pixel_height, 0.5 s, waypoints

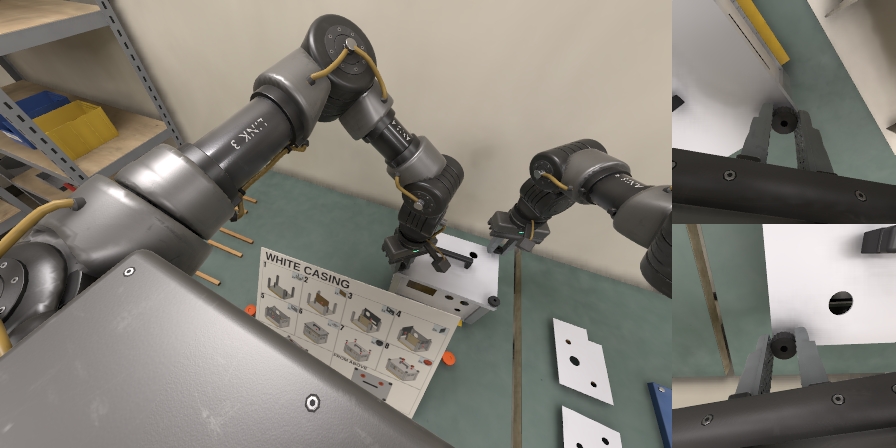R 436 577 375, 0 100 0, -97 0 23, 23. L 166 576 324, 0 100 0, -95 0 -31, 23. Base. Camera 731, 0 78 63, 100 0 0

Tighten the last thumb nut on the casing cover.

R497248156500551499515 L400265156500551500512 B500500500
